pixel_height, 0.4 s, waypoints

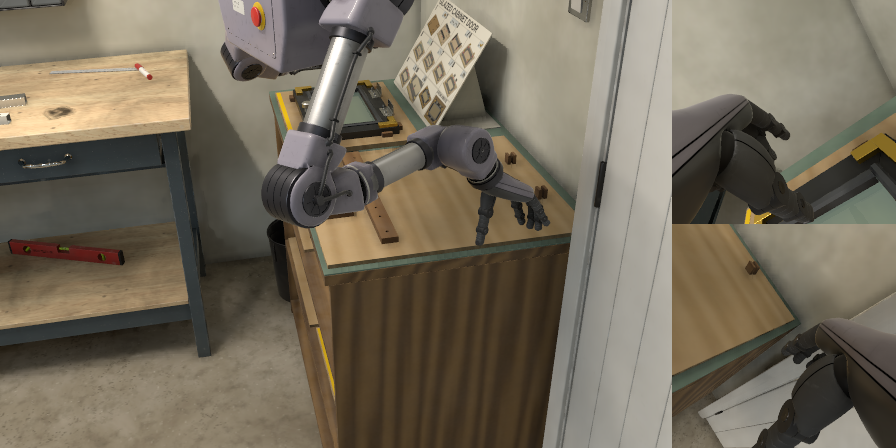R 287 751 1235, 4 100 -9, 84 2 54, 96, tips 15 -12 123, 26 105 124, 5 106 125, -16 106 122, -40 102 103. L -36 727 2162, -7 93 36, 17 36 -92, 49, tips 15 -4 127, 25 -93 128, 5 -44 96, -11 -40 66, -27 -37 59. Base. Camera 843, -2 51 86, 100 4 0

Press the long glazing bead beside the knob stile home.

Rt500500500i500500500m500500500r500500500 L333064116500500500522t500516497i501487497m500501478r500500500l500500499 B500500500
